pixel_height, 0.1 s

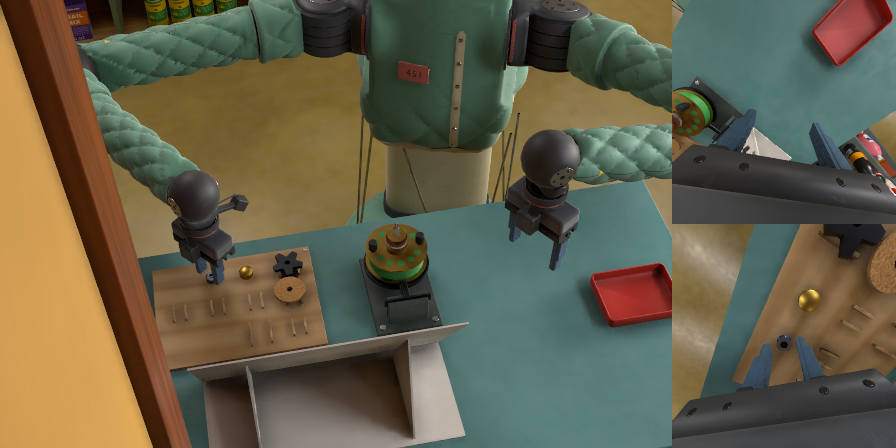R -289 1480 1190, 0 100 0, 77 0 -63, 34. L 281 1311 1089, 0 100 0, 68 0 -73, 75. Camera 1514, -3 75 66, 100 4 0

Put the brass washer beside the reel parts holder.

R208263056 L534247203500500500500
